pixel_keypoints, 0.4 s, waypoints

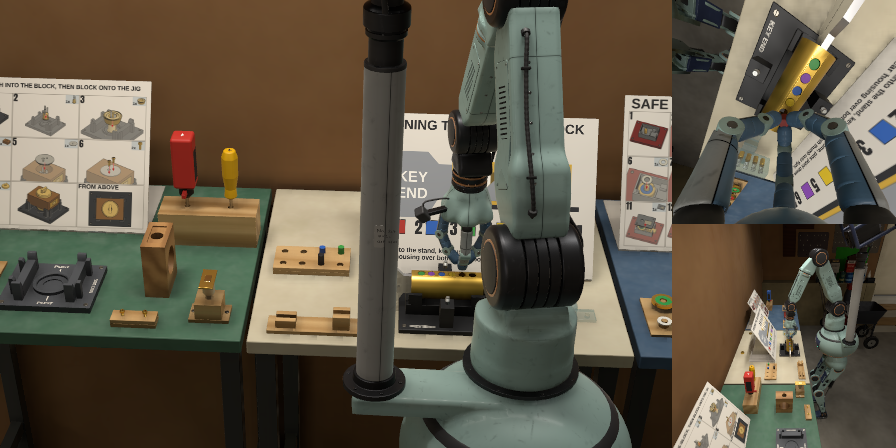R 221 62 1903, -1 85 53, 6 -52 85, 7, tips 0 -12 145, 10 6 145, -9 6 145. Base. Camera 1163, 1 -85 -53

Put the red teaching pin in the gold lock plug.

R630469502626561504625552501t500509496i490494495m510494493
